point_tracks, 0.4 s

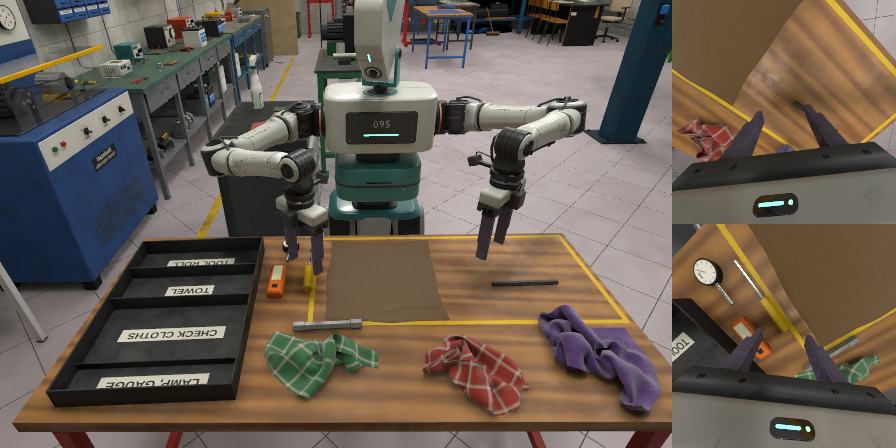R -76 93 1023, 3 84 54, 72 36 -60, 79. L 372 53 992, 2 85 53, 71 -39 59, 77. Base. Camera 1535, -2 -85 -53
0: (301.0, 219.5, 0.958)
1: (291.3, 252.6, 1.052)
2: (318.2, 268.9, 0.993)
10: (499.4, 201.3, 0.928)
11: (499.3, 236.7, 1.020)
12: (479.7, 253.7, 0.963)
base: (0.000, 0.000, 0.000)

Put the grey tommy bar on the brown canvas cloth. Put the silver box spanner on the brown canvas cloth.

0: (310.0, 236.9, 0.921)
1: (304.3, 268.8, 1.016)
2: (321.5, 288.7, 0.953)
10: (515.9, 211.8, 0.948)
11: (508.8, 244.8, 1.043)
12: (502.6, 263.4, 0.980)
